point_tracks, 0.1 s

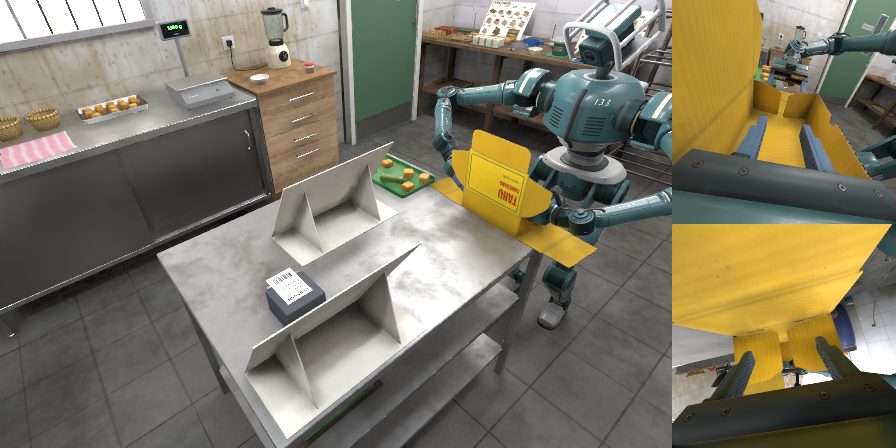R 507 -143 1415, 46 83 -32, 87 -34 36, 85. L 600 -78 1267, -50 -35 79, 85 -35 39, 46. Base. Camera 1634, -6 -80 -60
0: (454.6, 158.8, 1.453)
1: (462.3, 188.5, 1.396)
2: (483.2, 179.8, 1.434)
10: (551.4, 211.2, 1.173)
11: (523.4, 196.2, 1.280)
12: (510.1, 202.7, 1.255)
base: (0.000, 0.000, 0.000)

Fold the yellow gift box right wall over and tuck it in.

0: (449.6, 152.5, 1.490)
1: (458.6, 180.2, 1.441)
2: (473.3, 174.3, 1.452)
10: (550.9, 215.0, 1.180)
11: (523.3, 198.8, 1.286)
12: (509.9, 205.6, 1.261)
